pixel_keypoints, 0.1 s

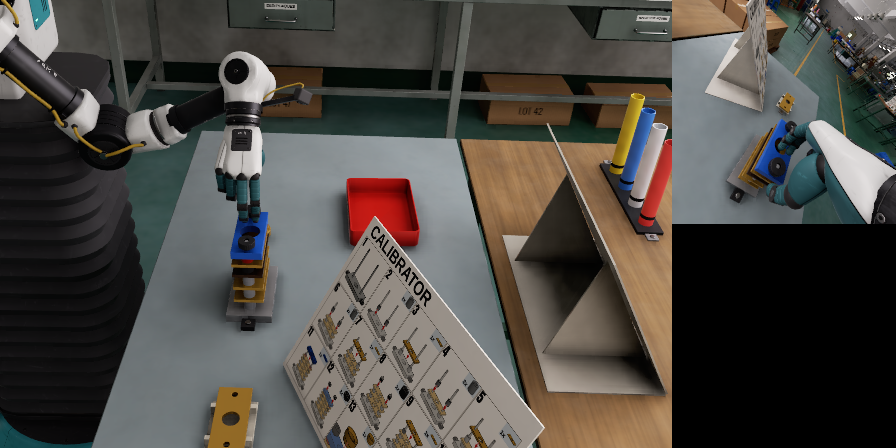R -147 -34 1258, -2 81 58, -1 58 -81, 51, tips 15 13 124, 24 78 126, 6 80 126, -10 40 66, -21 39 59. Base. Camera 1683, 3 -81 -58

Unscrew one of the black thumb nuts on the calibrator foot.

R412386504418460501413491505t500503500i500498500m500497500r500500500l500500500 B500500500
